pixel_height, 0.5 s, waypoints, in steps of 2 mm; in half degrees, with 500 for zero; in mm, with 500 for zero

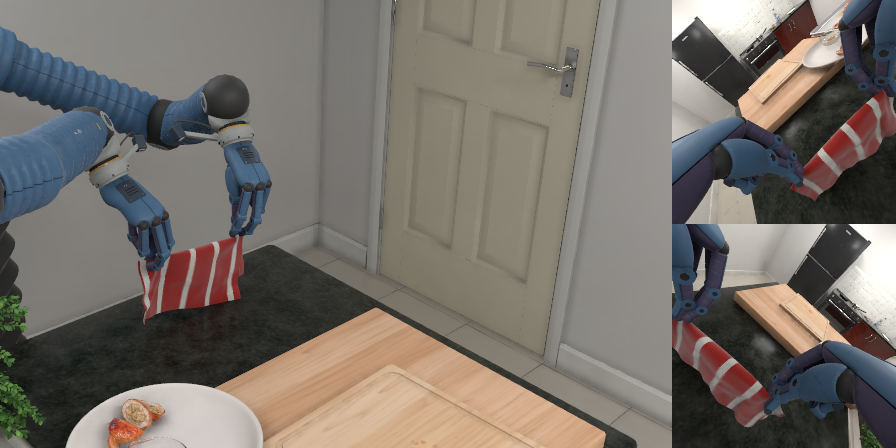R -281 728 1328, 7 99 9, 76 0 -64, 0, tips 14 30 144, 23 43 142, 6 43 143, -9 36 58. L -153 728 1453, -10 99 -7, -62 -1 79, 0, tips 15 -34 144, 24 -41 142, 6 -42 143, -10 -36 57. Camera 1777, 1 44 90, 100 -3 0

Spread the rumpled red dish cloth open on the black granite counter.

R166261531t501516499i499495498m500493496r500500500 L251230530t501487499i498507497m499507496r500500500
